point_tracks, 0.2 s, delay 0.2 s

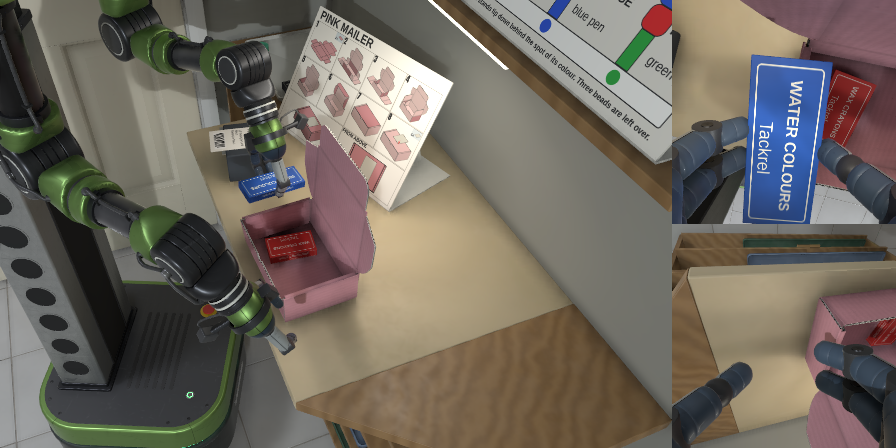R -89 155 1021, 31 31 90, -52 -74 43, 43, tips 0 -31 145, 12 29 146, -12 29 146. L -124 -85 1250, 0 64 76, 50 66 -56, 45, tips 0 31 145, 12 -31 147, -12 -31 146. Base. Camera 961, 1 -71 -70
0: (246.0, 306.3, 0.914)
1: (288.7, 337.1, 1.008)
2: (269.5, 305.0, 1.035)
3: (0.000, -0.031, 0.145)
4: (0.012, 0.029, 0.146)
5: (-0.012, 0.029, 0.146)
10: (265.9, 132.9, 1.158)
11: (278.7, 190.0, 1.232)
12: (263.8, 169.1, 1.268)
13: (0.000, 0.031, 0.145)
14: (0.012, -0.031, 0.147)
15: (-0.012, -0.031, 0.146)
base: (0.000, 0.000, 0.000)

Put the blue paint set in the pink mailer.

0: (245.8, 306.3, 0.914)
1: (288.5, 337.2, 1.008)
2: (269.3, 305.1, 1.035)
3: (0.000, -0.030, 0.145)
10: (285.6, 184.1, 1.110)
11: (301.2, 238.9, 1.182)
12: (290.7, 221.5, 1.214)
13: (0.000, 0.018, 0.142)
14: (0.012, -0.020, 0.145)
15: (-0.012, -0.021, 0.144)
